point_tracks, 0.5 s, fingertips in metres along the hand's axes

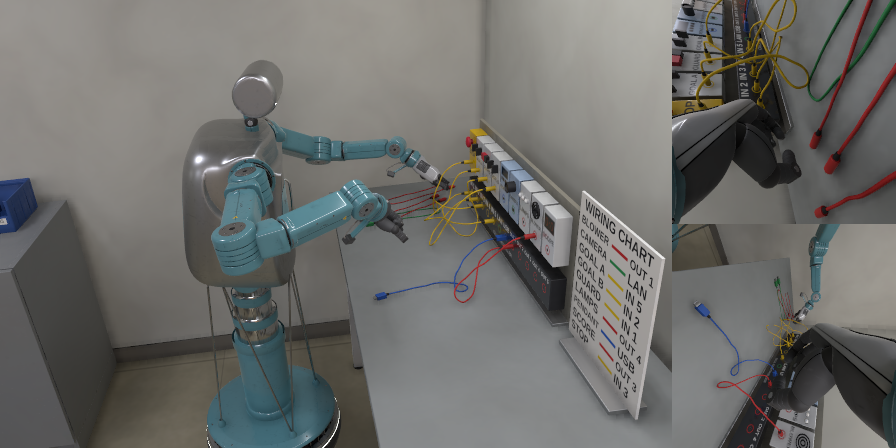R 170 26 1495, 73 58 35, -9 -43 90, 15, tips 17 26 106, 17 68 108, 6 43 74. L 380 -131 2171, 64 47 61, -51 -33 79, 11, tips 18 -28 106, 18 -66 107, 6 -43 74. Base. Camera 921, -9 -89 -44
0: (369.7, 204.6, 1.453)
1: (405.8, 236.9, 1.480)
2: (403.1, 230.5, 1.511)
3 thumb: (0.017, 0.026, 0.106)
4 index: (0.017, 0.068, 0.108)
5 middle: (0.006, 0.043, 0.074)
10: (423.2, 168.6, 2.098)
11: (438.9, 185.0, 2.184)
12: (444.6, 187.4, 2.159)
13 thumb: (0.018, -0.028, 0.106)
14 index: (0.018, -0.066, 0.107)
15 middle: (0.006, -0.043, 0.074)
base: (0.000, 0.000, 0.000)

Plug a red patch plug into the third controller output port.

5 middle: (0.006, 0.043, 0.073)
10: (422.9, 174.6, 2.107)
11: (438.5, 190.6, 2.193)
12: (444.2, 193.2, 2.168)
14 index: (0.017, -0.065, 0.107)
15 middle: (0.006, -0.043, 0.073)
